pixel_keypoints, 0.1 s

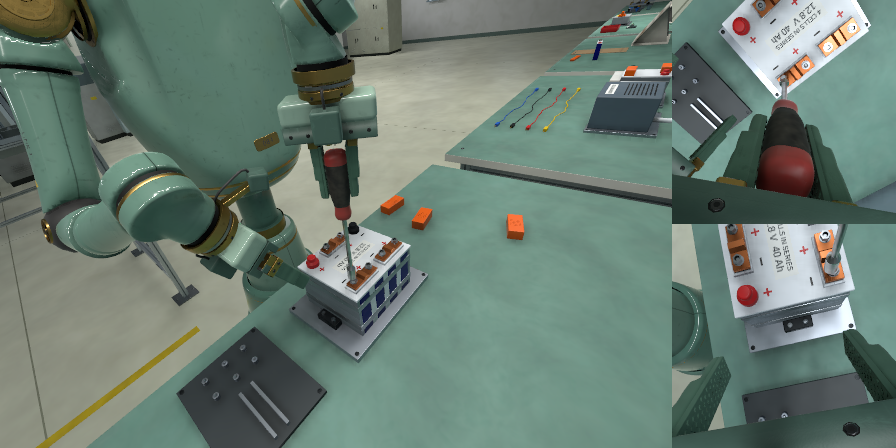R -90 66 468, 47 45 76, 72 30 -62, 94. L 5 -51 413, 13 81 57, 99 -6 -14, 30. Base. Camera 504, -15 -81 -57

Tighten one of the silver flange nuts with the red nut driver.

R384513500 L490310504516444502489446506
